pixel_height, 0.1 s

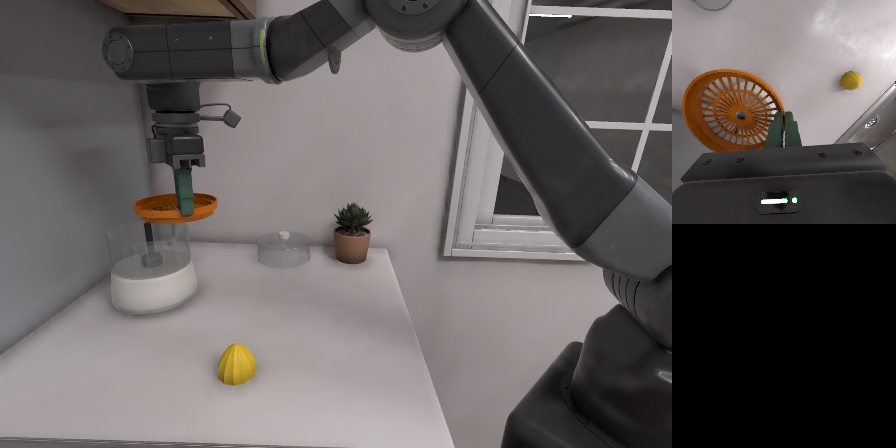R -249 165 579, 1 100 0, 59 0 -81, 3. Camera 370, 1 31 95, 100 -3 0

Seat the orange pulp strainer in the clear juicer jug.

R171204202501471500497
